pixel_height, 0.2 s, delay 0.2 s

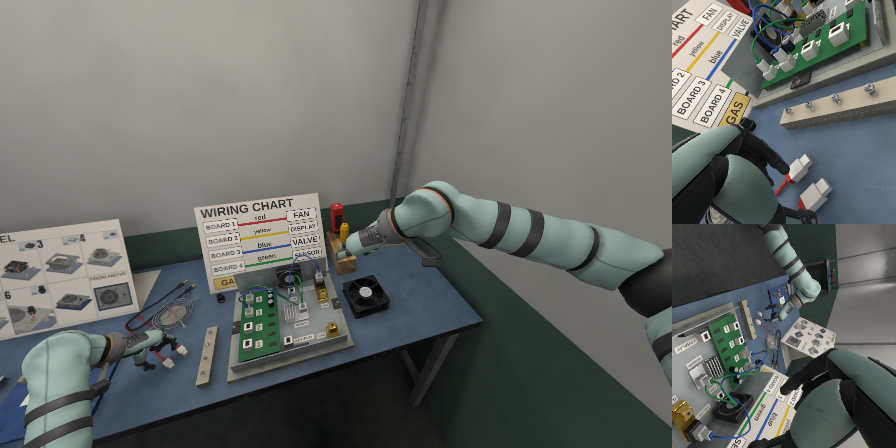R 36 337 370, -15 83 54, -96 0 -27, 33, tips 13 8 104, 12 71 106, 6 37 62. L -444 603 281, 0 100 0, -47 0 -88, 25, tips 13 -13 105, 13 -66 105, 5 -36 62. Base. Camera 643, 0 57 82, 100 0 0

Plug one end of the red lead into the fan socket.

R352254306500500500501t499500500i500500500m500499499 L166360018501500501494t500497500i500504500m500500500 B500500500
